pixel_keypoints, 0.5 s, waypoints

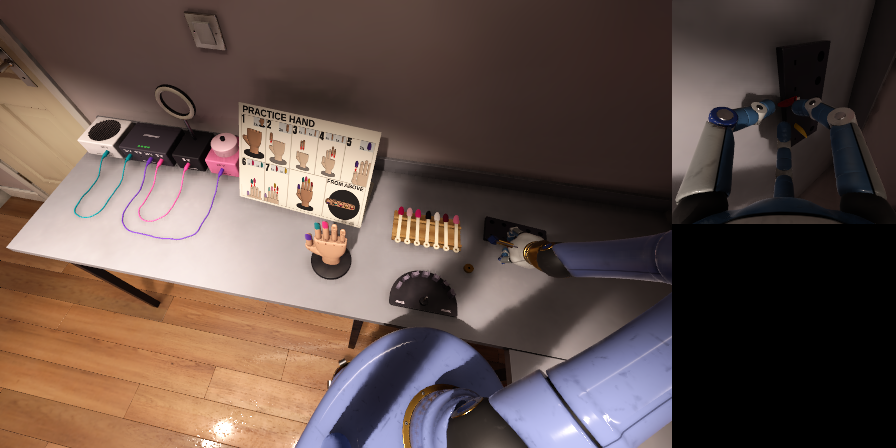R 510 64 868, 20 -4 98, 73 -66 -18, 23, tips 0 -20 147, 17 10 146, -17 10 146. Base. Head 33 59. Camera 826, 0 -51 -86

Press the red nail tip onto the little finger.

R688559509663541508682535500t500500500i501500500m500500500 B500500500
